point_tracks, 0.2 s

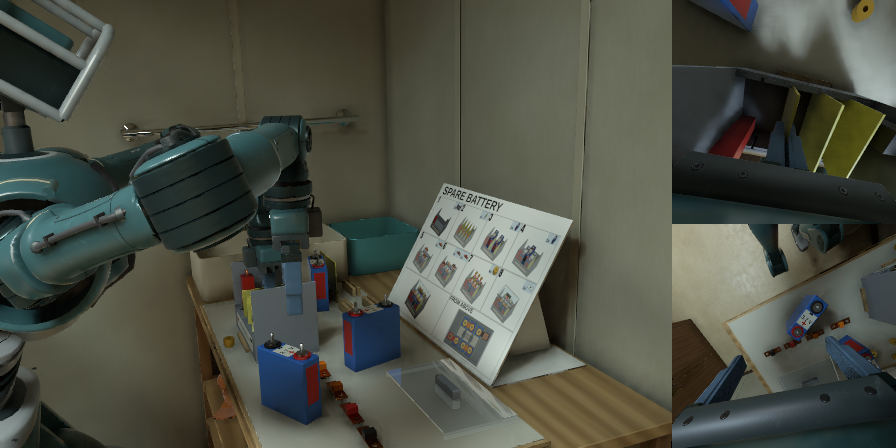R -61 92 859, 4 97 23, -13 -23 97, 110. L -131 151 1229, 4 97 23, 33 20 -92, 2. Base. Camera 1289, -5 -97 -23
0: (286.3, 204.6, 0.831)
1: (293.9, 305.9, 0.796)
2: (288.6, 274.8, 0.921)
10: (264.9, 240.9, 1.202)
11: (270.4, 301.0, 1.219)
12: (267.8, 297.4, 1.240)
base: (0.000, 0.000, 0.000)

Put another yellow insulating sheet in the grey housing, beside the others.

0: (286.6, 204.7, 0.831)
1: (294.1, 306.1, 0.796)
2: (288.8, 274.9, 0.921)
10: (265.2, 241.5, 1.203)
11: (270.4, 301.5, 1.221)
12: (268.0, 298.3, 1.239)
